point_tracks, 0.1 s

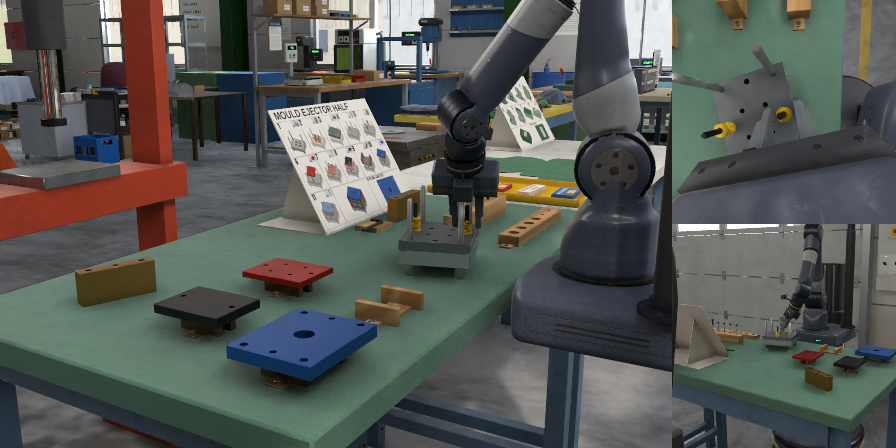R 238 -8 1348, 14 75 64, 96 5 -27, 30. Base. Camera 1252, -1 -97 -23
0: (464.1, 165.9, 1.271)
1: (452.3, 218.1, 1.355)
2: (480.3, 219.4, 1.341)
base: (0.000, 0.000, 0.000)

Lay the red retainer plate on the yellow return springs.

0: (464.3, 151.5, 1.265)
1: (452.4, 204.8, 1.349)
2: (480.5, 206.1, 1.335)
